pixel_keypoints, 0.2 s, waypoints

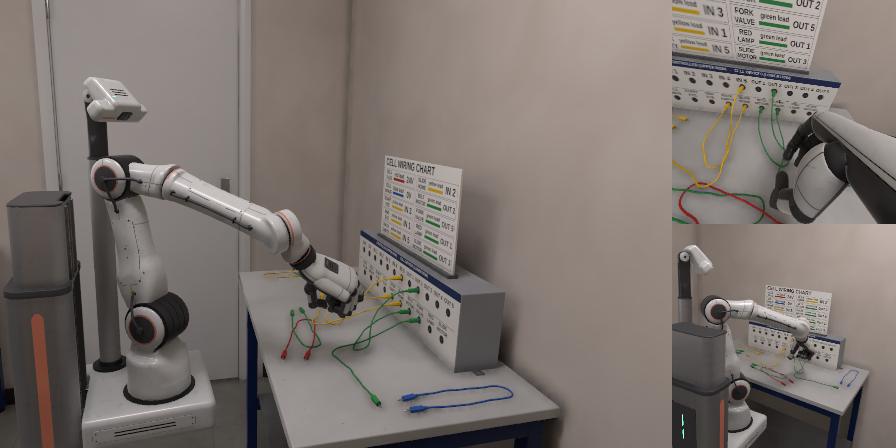R -8 217 1238, -7 80 60, 100 7 3, 9, tips 24 45 155, 25 89 157, 9 62 105, -14 57 94, -30 55 84. Base. Camera 573, 4 -98 -20

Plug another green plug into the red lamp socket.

R498573502491625501500625501t500500500i500500500m500500500r500500500l500500500 B500500500
